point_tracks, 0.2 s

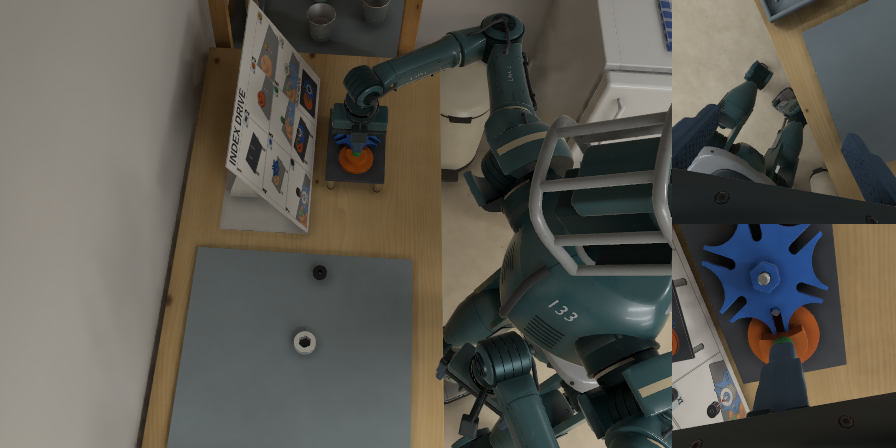R 46 -168 1609, -3 46 89, 100 6 0, 0. L 218 274 1184, -3 45 89, -76 -58 27, 110. Base. Camera 1460, 3 -46 -89
0: (359.6, 112.1, 1.503)
1: (351.8, 144.5, 1.609)
2: (361.1, 145.1, 1.609)
10: (488.2, 375.2, 1.077)
11: (439.5, 369.6, 1.202)
12: (506.4, 422.7, 1.166)
base: (0.000, 0.000, 0.000)

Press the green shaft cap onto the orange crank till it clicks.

0: (359.1, 112.4, 1.503)
1: (348.1, 144.6, 1.610)
2: (363.8, 145.6, 1.610)
10: (487.1, 374.4, 1.077)
11: (438.6, 369.0, 1.202)
12: (505.5, 422.1, 1.166)
